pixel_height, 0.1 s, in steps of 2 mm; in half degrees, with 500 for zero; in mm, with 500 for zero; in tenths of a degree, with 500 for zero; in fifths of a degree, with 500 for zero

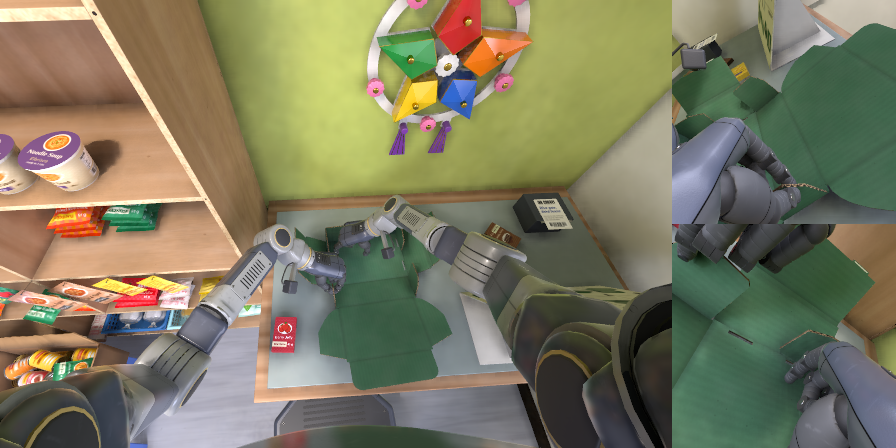R 47 824 430, 0 100 1, -100 -1 5, 50, tips 16 2 124, 14 91 125, 6 44 74, -10 40 66, -22 39 60. L -6 764 286, 9 97 -20, -99 7 -14, 0, tips 16 -40 124, 17 -51 125, 6 -44 68, -10 -40 60, -21 -40 54. Base. Head -6 57. Camera 1689, 0 84 54, 100 0 0

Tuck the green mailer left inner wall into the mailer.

R351255424500499500485t490509500i500504500m500500501r500500500l500500500 L332280464500500500500t503470485i507531482m500500498r500500498l500500498 B500500500
